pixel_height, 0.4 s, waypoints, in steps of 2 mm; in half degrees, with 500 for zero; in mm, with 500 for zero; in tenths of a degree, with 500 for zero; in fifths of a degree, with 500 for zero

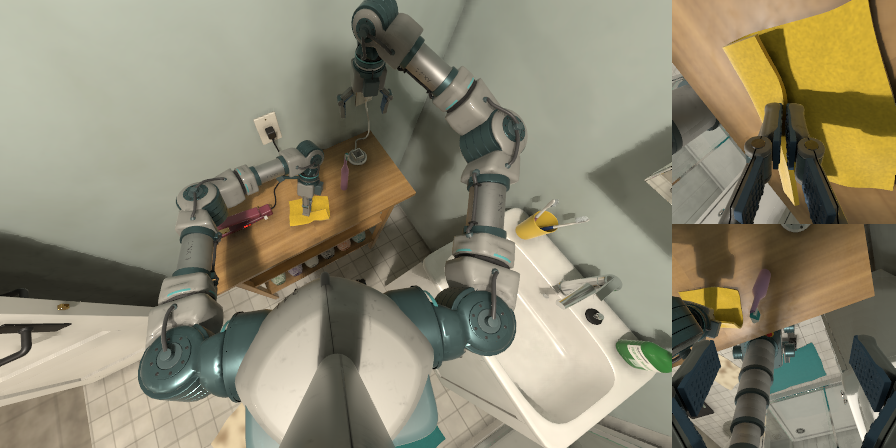R 71 511 509, 0 100 0, 99 0 14, 96. L -103 810 359, -12 90 -43, 23 44 87, 3. Base. Head -8 69. Camera 1666, 0 93 36, 100 0 0

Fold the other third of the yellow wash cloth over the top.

R362112577500500500500 L306211426497500501514
